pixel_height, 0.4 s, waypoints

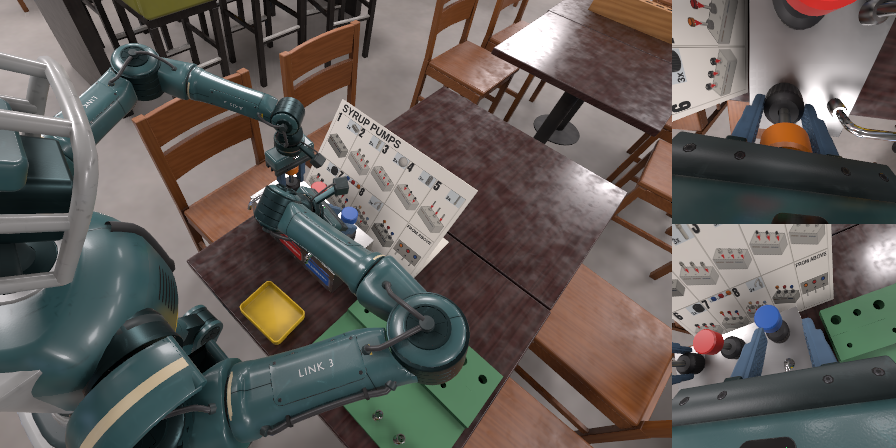R 60 609 431, 57 71 41, 59 0 -81, 44. L -63 706 616, 0 100 0, -77 1 -64, 45. Base. Camera 850, 6 82 57, 100 -7 0

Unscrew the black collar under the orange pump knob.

R342219242 L290181143500467500515 B500500500
